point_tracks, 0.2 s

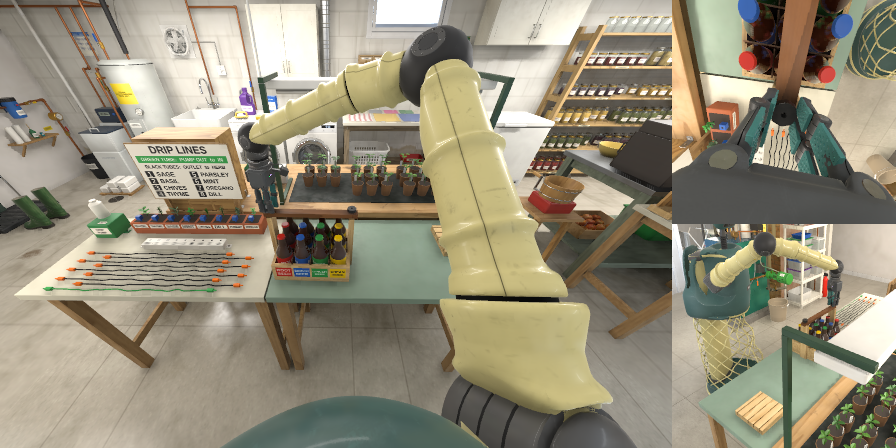R -237 -66 789, 0 78 62, -17 61 -77, 27. Base. Camera 1514, 0 -78 -62
0: (260.8, 172.7, 0.714)
1: (270.3, 200.6, 0.807)
2: (264.9, 207.9, 0.771)
base: (0.000, 0.000, 0.000)

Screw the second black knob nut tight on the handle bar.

0: (260.9, 173.2, 0.714)
1: (270.1, 203.3, 0.795)
2: (265.5, 205.8, 0.783)
